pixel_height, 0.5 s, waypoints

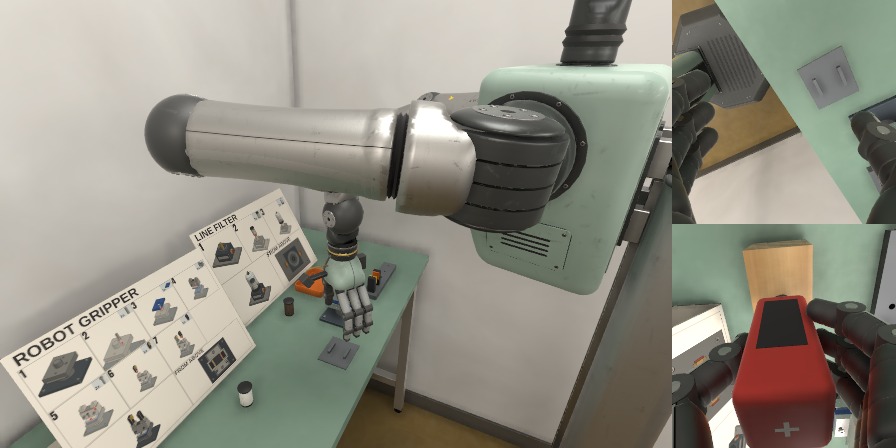R 31 546 1159, 0 100 0, 90 0 -44, 36, tips 0 -27 144, 23 24 146, 0 26 147, -23 24 146. L 12 510 628, 0 100 0, -49 0 87, 99, tips 0 59 145, 23 -58 147, 0 -58 147, -23 -58 147. Base. Camera 714, 0 43 90, 100 0 0

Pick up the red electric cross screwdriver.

R344219179500500500485t500524491i500488497m500484496r500489497 L341312203500500500501t500500500i500500500m500500500r500500500 B500500500
